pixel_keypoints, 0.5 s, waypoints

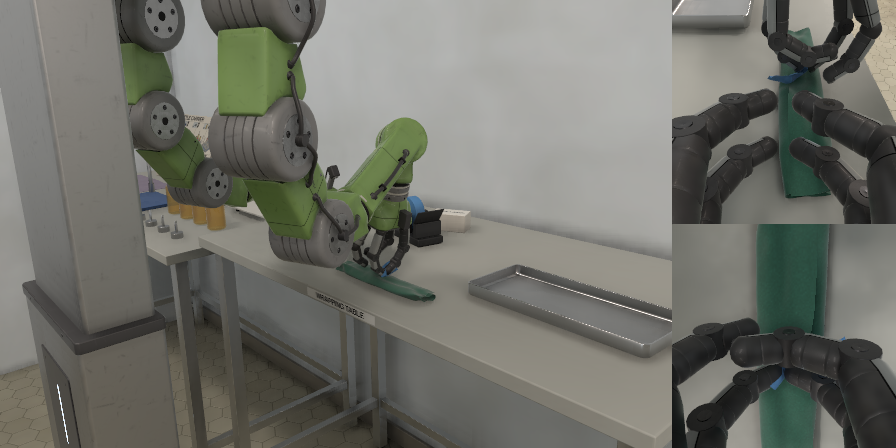R 84 80 1192, -12 89 44, 78 -18 60, 0, tips 18 -22 140, 18 -18 115, -18 7 145, -18 -8 145. L 43 22 1280, 54 60 -60, -82 19 -54, 9, tips 18 12 146, 18 -12 147, -18 -12 147, -18 12 147. Base. Camera 1321, -4 -96 -27

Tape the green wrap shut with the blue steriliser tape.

R550478496535562497542559497t500500500i500500500m500494497r500507497 L489465500515516501524512499i500500500m500500500r500500499 B500500500
